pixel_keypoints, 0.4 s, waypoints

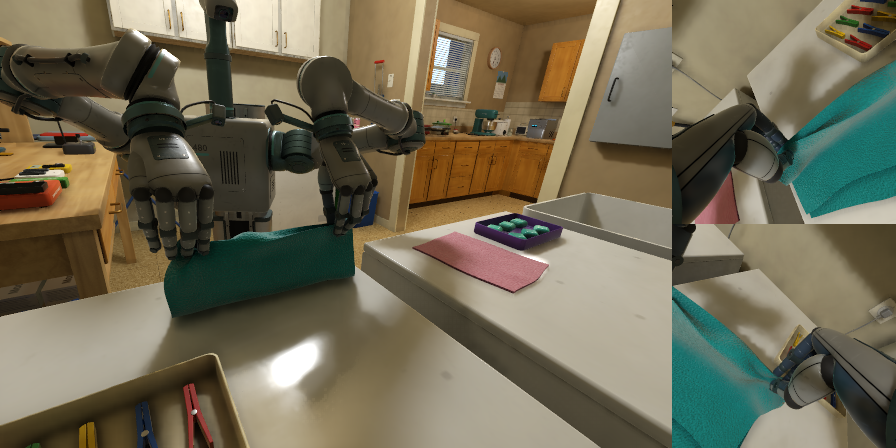R -173 27 373, -6 93 37, 61 33 -72, 0, tips 17 36 123, 22 53 121, 4 48 123, -12 48 120, -28 50 106. L -4 -1 497, -15 85 51, -54 -50 67, 3, tips 16 -45 119, 18 -64 123, 6 -62 124, -13 -56 120, -27 -57 107. Camera 284, 5 -93 -35

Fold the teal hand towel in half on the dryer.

R356435476364573482369584483t505543473i497476488m501488493 L513426493502529476508538480t505470480i502523492m499516493r500499500l500500500
